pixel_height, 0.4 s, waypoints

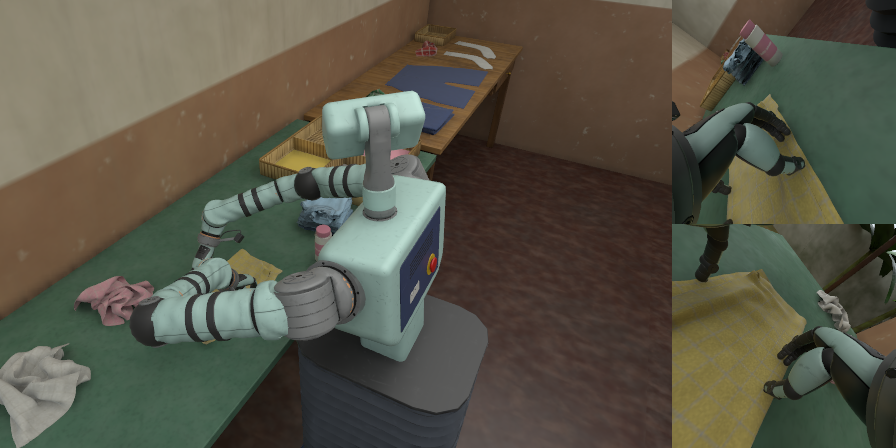R -362 996 1035, 0 100 0, -47 0 -88, 35, tips 12 15 105, 18 63 105, 4 63 106. L -231 998 964, 0 100 0, -48 0 -88, 35, tips 13 -15 105, 18 -63 105, 4 -63 105. Base. Camera 1016, 1 60 80, 100 -2 0

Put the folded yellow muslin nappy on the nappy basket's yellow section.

R205283014500500500499t500500500i500499500m500500500 L246301014500500500499t500500499i500500500m500499499 B500500500
